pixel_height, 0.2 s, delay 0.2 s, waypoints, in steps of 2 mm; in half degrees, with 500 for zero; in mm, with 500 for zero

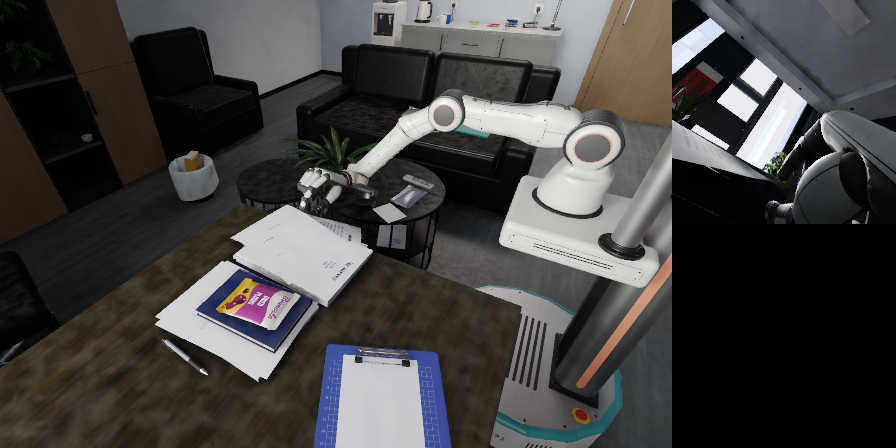R -95 633 925, -56 42 -71, -30 -91 -30, 16, tips 21 40 176, 22 93 178, 8 62 105, -14 57 94, -31 56 84. Camera 1416, -1 60 80, 100 1 0

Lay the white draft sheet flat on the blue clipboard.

R296208392503503496501t500500500i501500500m499500500r500500500l500500500
